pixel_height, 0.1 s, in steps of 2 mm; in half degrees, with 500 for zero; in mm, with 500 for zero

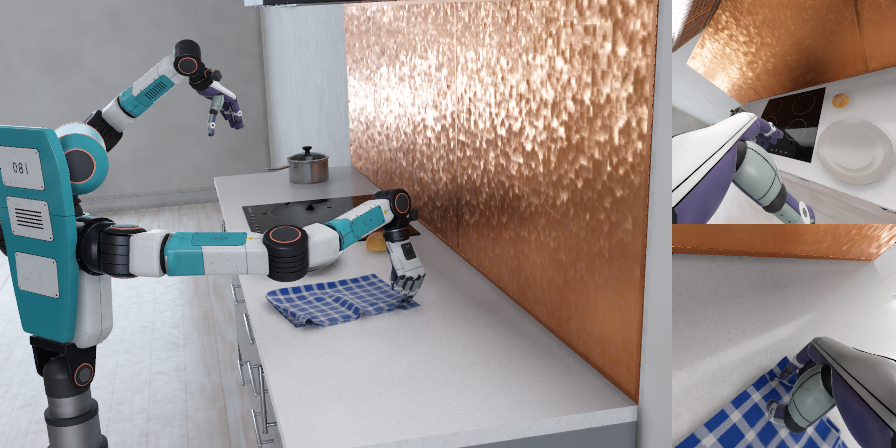R 127 676 1866, -28 91 31, 60 42 -69, 15, tips 15 23 122, 16 71 123, 6 36 86, -9 31 78, -18 32 70. L -309 301 2176, 0 100 0, -56 0 -83, 93, tips 15 10 122, 21 -103 119, 4 -105 123, -13 -106 119, -28 -102 98. Camera 1615, -1 26 97, 100 5 0

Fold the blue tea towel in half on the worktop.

R402291469500500500498t500503500i500498500m500501501r500500499l500500501 L224127657
